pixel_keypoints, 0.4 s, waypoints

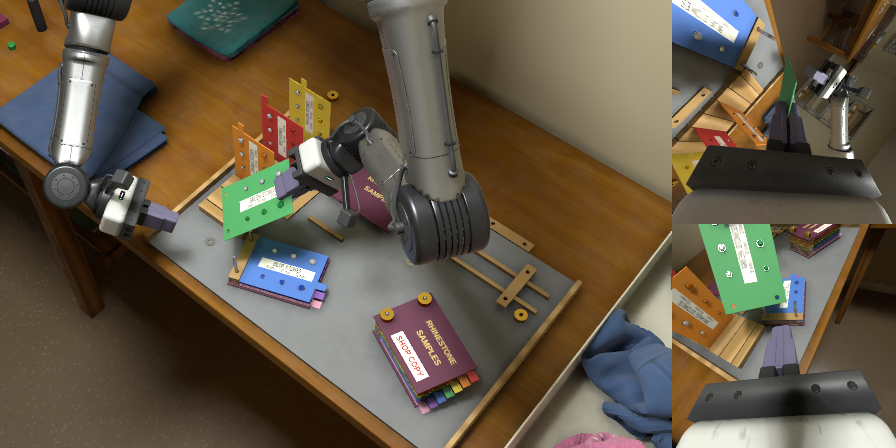R -279 -5 1523, 92 33 23, -15 80 -58, 0. L -83 -58 1486, -78 42 46, -60 -29 -75, 1. Base. Camera 2185, 0 -58 -81

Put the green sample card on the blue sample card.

R264459500335487500332502500 L538505521466505509469513507 B500500500
